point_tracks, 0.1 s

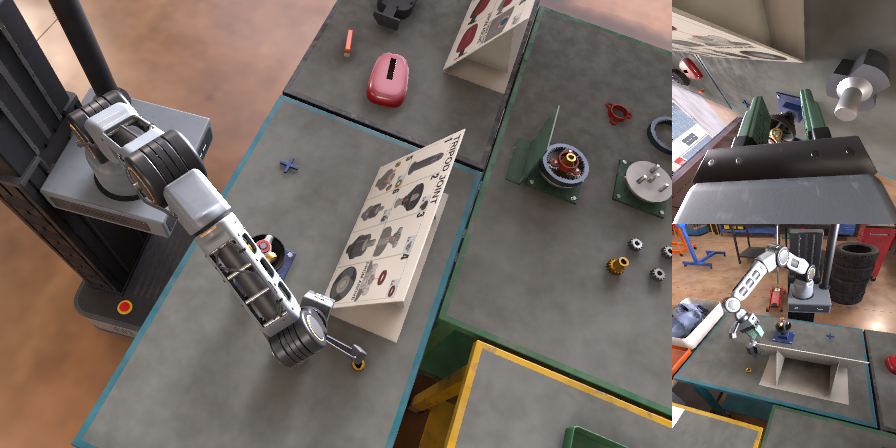R -33 173 1011, 15 -6 99, -35 93 11, 40. Base. Camera 1150, 9 -43 -90
0: (305.3, 326.9, 0.893)
1: (323.2, 296.9, 1.008)
2: (312.8, 324.7, 1.015)
base: (0.000, 0.000, 0.000)

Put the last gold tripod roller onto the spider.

0: (305.8, 330.3, 0.893)
1: (328.3, 301.6, 1.006)
2: (313.6, 327.0, 1.014)
